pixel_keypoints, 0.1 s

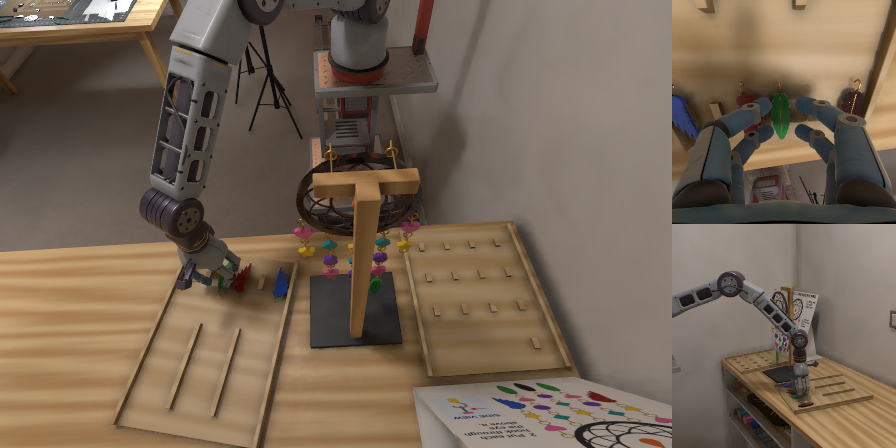R -273 119 777, 3 56 83, -99 -10 10, 26, tips 18 -21 147, 18 21 146, -18 21 146, -18 -21 147. Base. Camera 1551, -2 -56 -83

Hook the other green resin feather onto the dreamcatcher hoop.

R366539507395579506374574506i500500500m500500500r500500499 B500500500
